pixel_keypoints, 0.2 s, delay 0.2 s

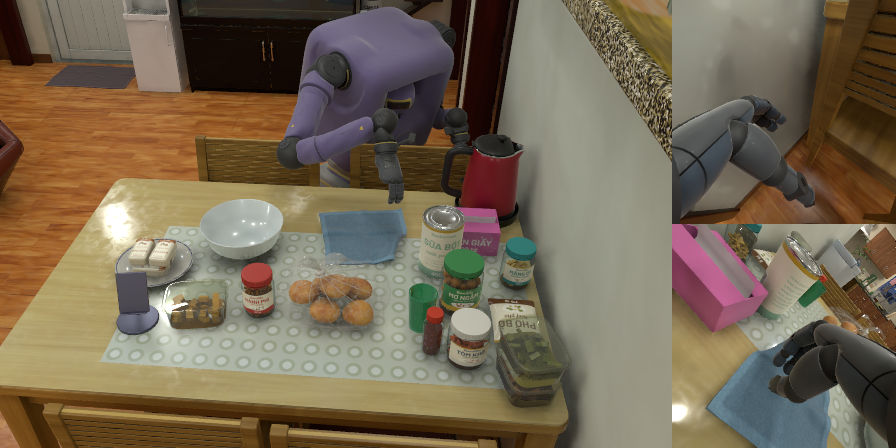R 155 -76 1709, -1 80 60, 11 60 -79, 13, tips 17 26 106, 26 54 106, 7 54 106. L 418 -163 2151, -41 89 21, -84 -46 29, 83, tips 17 11 104, 26 -92 107, 7 -92 107. Camera 1794, 0 -81 -59

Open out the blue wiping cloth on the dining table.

R548415455545468457546477460t500500500i500500500m500500500 L636380500
